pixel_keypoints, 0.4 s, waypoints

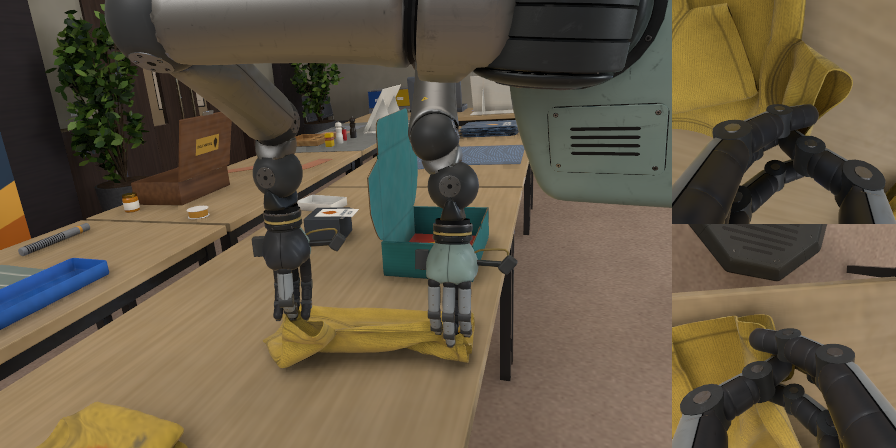R 184 173 803, 1 99 11, -35 10 -93, 0, tips 0 -3 139, 23 -14 139, 0 9 150, -23 -13 140. L -72 145 844, 8 96 28, -9 28 -95, 0, tips 0 5 142, 23 14 139, 0 -6 148, -23 14 139. Base. Camera 480, -9 -95 -30

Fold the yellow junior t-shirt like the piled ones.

R617536529616645514615649514t500514491i500501500m500475488r500499499 L461493535462599527467591531t500479486i500500500m500521490r500500500 B500500500
